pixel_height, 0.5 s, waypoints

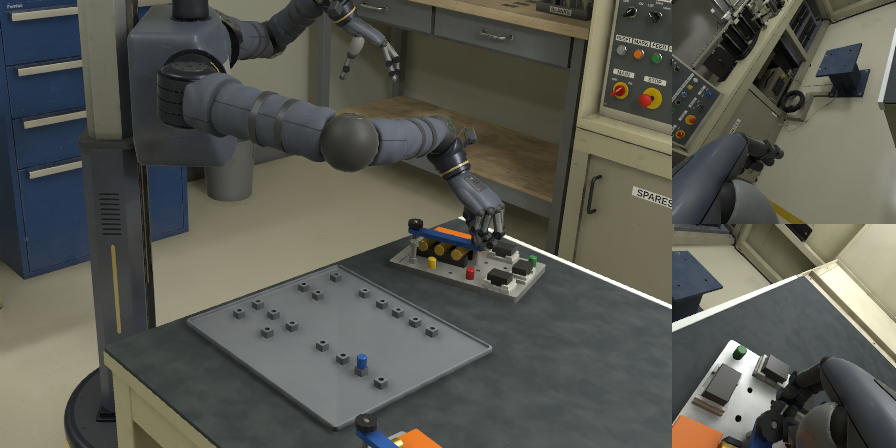R 300 731 1588, 1 100 -1, 79 -1 -61, 0, tips 6 49 118, 23 60 124, 6 60 124, -10 41 58, -22 41 52. L 94 546 2089, 0 100 0, -100 0 -3, 96, tips 15 12 123, 21 -106 124, 4 -106 125, -12 -107 122, -28 -104 102. Base. Camera 802, 1 41 91, 100 -3 0

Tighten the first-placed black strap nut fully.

R479237073500393500541t510470506i500513502m500512501r500499508l501498508 L368075256500500500500 B500500501
